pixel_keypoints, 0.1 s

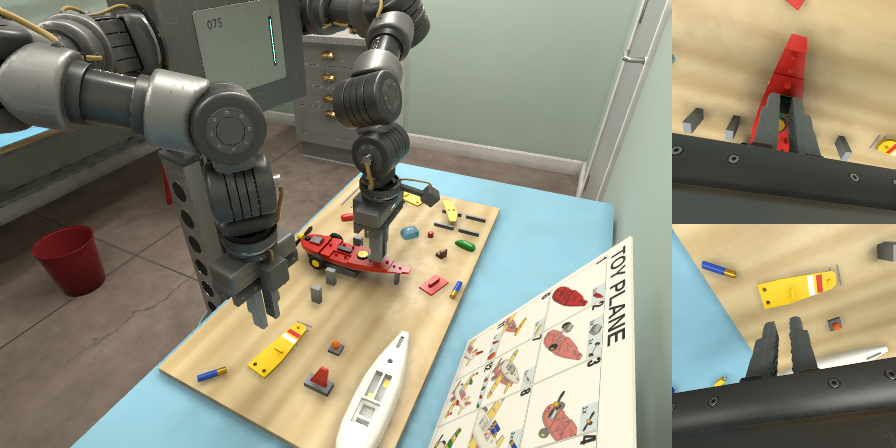R -100 129 607, 5 82 57, 62 -47 63, 14. L 79 53 786, 4 82 57, -49 52 -70, 11. Camera 1364, -4 -82 -56

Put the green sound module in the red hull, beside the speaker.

R417534500 L543461504539548505545537500
